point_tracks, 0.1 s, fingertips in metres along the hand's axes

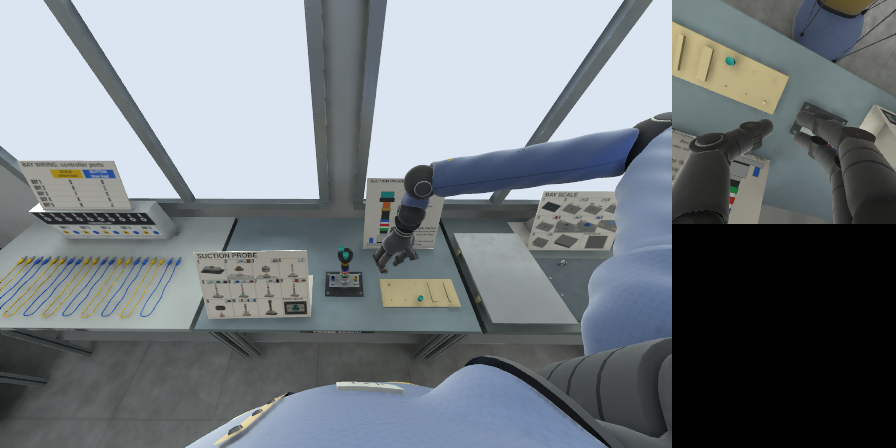R 200 149 832, -6 69 72, -93 22 -28, 28, tips 0 -26 176, 15 25 178, -15 24 178. Base. Head -9 48. Camera 949, 0 -66 -75
0: (397.2, 242.8, 0.746)
1: (394.5, 261.4, 0.839)
2: (383.4, 264.8, 0.825)
3 thumb: (0.000, -0.026, 0.176)
4 index: (0.015, 0.025, 0.178)
5 middle: (-0.015, 0.024, 0.178)
base: (0.000, 0.000, 0.000)
head: (-0.156, 0.839)

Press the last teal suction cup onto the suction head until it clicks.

0: (407.6, 252.3, 0.763)
1: (404.4, 268.9, 0.857)
2: (393.6, 272.5, 0.844)
